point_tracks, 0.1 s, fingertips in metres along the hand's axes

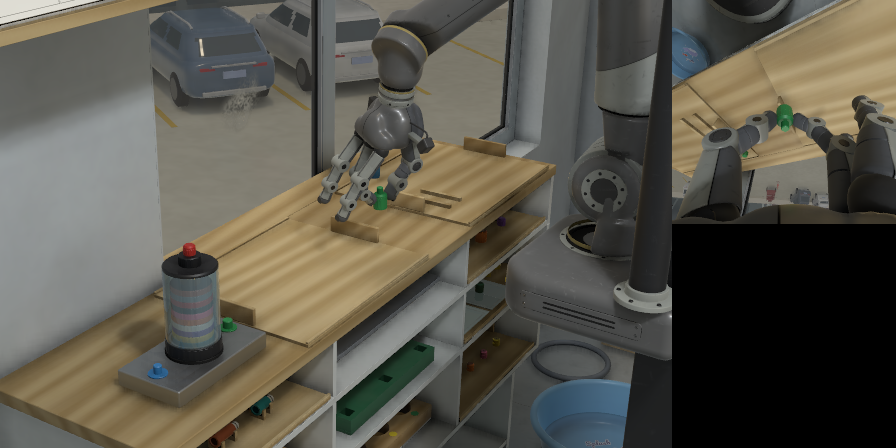R 78 -57 1902, -11 83 54, -85 21 -49, 18, tips 0 -21 176, 30 97 176, 0 21 178, -30 95 176. Base. Camera 812, 1 -92 -39
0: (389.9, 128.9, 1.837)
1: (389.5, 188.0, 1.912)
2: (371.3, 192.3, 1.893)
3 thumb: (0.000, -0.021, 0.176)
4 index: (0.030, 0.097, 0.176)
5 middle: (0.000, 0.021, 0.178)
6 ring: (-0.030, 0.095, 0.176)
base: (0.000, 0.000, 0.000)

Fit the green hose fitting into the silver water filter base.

0: (381.4, 133.6, 1.818)
1: (375.5, 194.2, 1.888)
2: (365.4, 197.5, 1.874)
3 thumb: (0.000, -0.008, 0.171)
5 middle: (0.000, 0.000, 0.169)
6 ring: (-0.030, 0.096, 0.176)
